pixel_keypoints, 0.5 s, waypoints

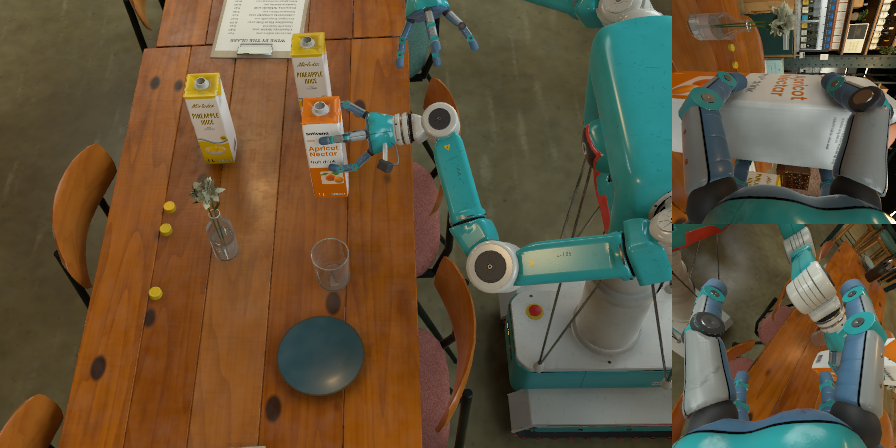R 195 -329 1664, 20 98 -4, -97 21 12, 126, tips 0 -73 123, 72 0 123, 0 72 123, -72 0 123. L -11 -164 1654, -97 11 19, -17 16 -97, 96, tips 0 54 123, 53 0 123, 0 -56 123, -54 0 123. Camera 1510, -8 -57 -82

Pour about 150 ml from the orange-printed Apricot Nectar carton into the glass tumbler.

R586157500636232500562258500 L555421448485434451496434446t500473497i459500491m500542493r542500492
